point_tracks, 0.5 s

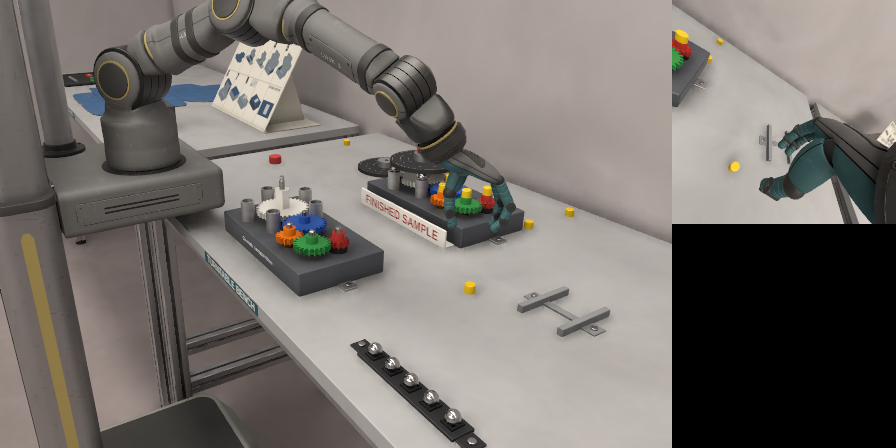R 193 -4 847, 0 92 40, 100 2 -3, 44, tips 13 11 104, 18 67 105, 3 68 105. Base. Camera 457, 0 -92 -40
0: (480.7, 137.3, 0.799)
1: (449.3, 220.0, 0.848)
2: (495.2, 220.7, 0.846)
3: (0.013, 0.011, 0.104)
4: (0.018, 0.067, 0.105)
5: (0.003, 0.068, 0.105)
base: (0.000, 0.000, 0.000)

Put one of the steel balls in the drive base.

0: (481.4, 137.0, 0.802)
1: (450.0, 219.5, 0.850)
2: (495.7, 220.3, 0.848)
base: (-0.050, -0.003, 0.000)
